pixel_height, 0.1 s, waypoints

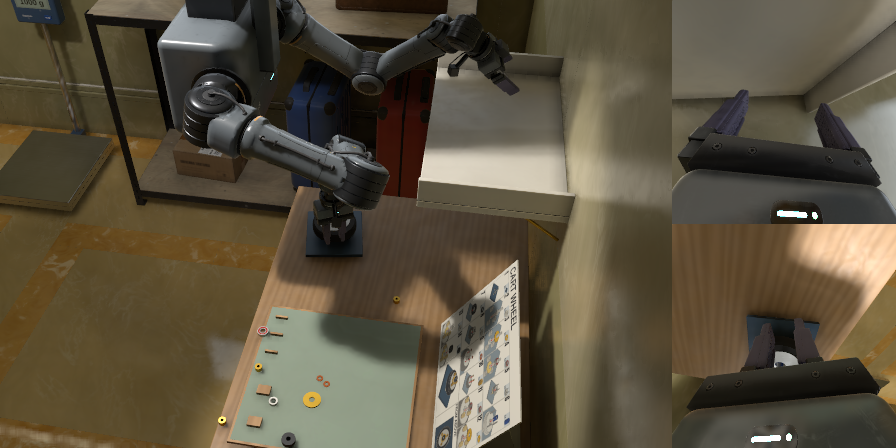R -27 1347 1373, 1 100 0, -96 1 -28, 30. L 425 997 1600, 65 71 27, -5 -31 95, 94. Base. Camera 1459, -1 69 73, 100 2 0

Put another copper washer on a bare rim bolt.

R330265100500484500500 L508073462500500501500 B500499500
